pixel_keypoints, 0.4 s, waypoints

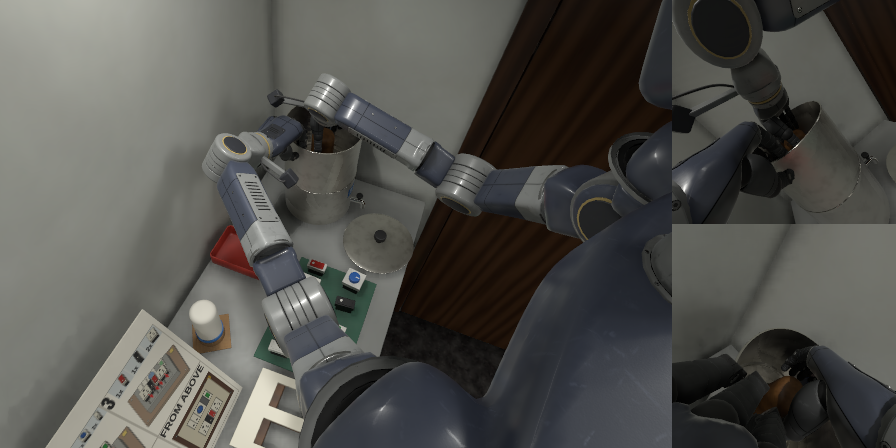R -37 -200 996, -9 58 81, 11 -80 59, 73, tips 15 3 124, 22 91 125, 4 91 125, -12 91 122, -27 89 109. L -85 -160 927, 15 20 97, -50 86 -10, 0, tips 15 -39 124, 21 -53 125, 9 -55 124, -12 -66 121, -27 -78 109. Base. Camera 1638, 9 -58 -81

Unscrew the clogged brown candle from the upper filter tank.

R487311500481390503486355497t500505500i499493500m500495500r500496500l500498500 L446357501458397501463385501t504475489i499509496m496513492r500505499l501504500 B500500500
